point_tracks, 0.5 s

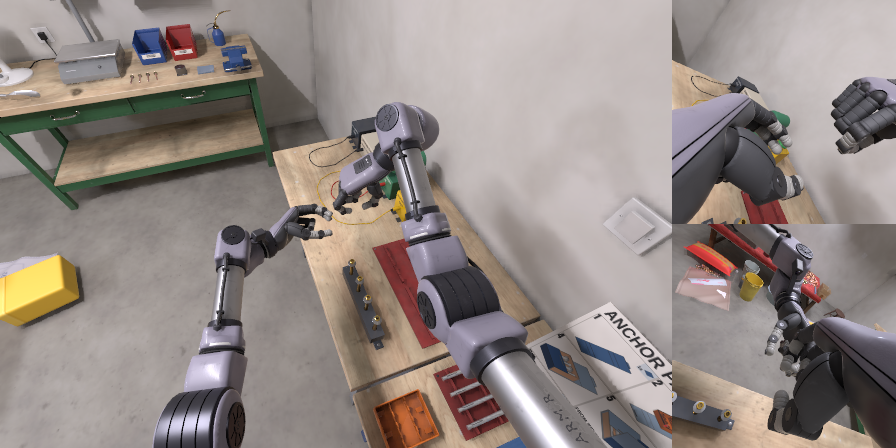R 47 -33 698, 0 62 78, -99 12 -10, 12, tips 16 27 108, 23 65 109, 5 44 74, -11 40 66, -27 37 59. L -23 0 729, 99 8 14, 2 79 -62, 36, tips 15 -22 125, 23 -72 125, 5 -72 125, -11 -40 67, -27 -37 60. Base. Head -16 52. Camera 1660, 0 -62 -78
0: (358.4, 169.8, 0.604)
1: (362.1, 208.2, 0.700)
2: (348.4, 209.8, 0.697)
3: (0.016, 0.027, 0.108)
4: (0.023, 0.065, 0.109)
5: (0.005, 0.044, 0.074)
6: (-0.011, 0.040, 0.066)
7: (-0.027, 0.037, 0.059)
10: (275.7, 218.9, 0.713)
11: (325.7, 232.1, 0.712)
12: (325.7, 214.1, 0.747)
13: (0.015, -0.022, 0.125)
14: (0.023, -0.072, 0.125)
15: (0.005, -0.072, 0.125)
16: (-0.011, -0.040, 0.067)
17: (-0.027, -0.037, 0.060)
base: (0.000, 0.000, 0.000)
head: (-0.273, 0.902)

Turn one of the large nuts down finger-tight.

0: (357.0, 187.2, 0.643)
1: (360.8, 221.3, 0.738)
2: (347.6, 222.9, 0.735)
5: (0.005, 0.044, 0.073)
7: (-0.027, 0.038, 0.058)
10: (278.7, 231.4, 0.751)
11: (326.2, 244.0, 0.751)
12: (326.1, 226.3, 0.785)
14: (0.023, -0.072, 0.126)
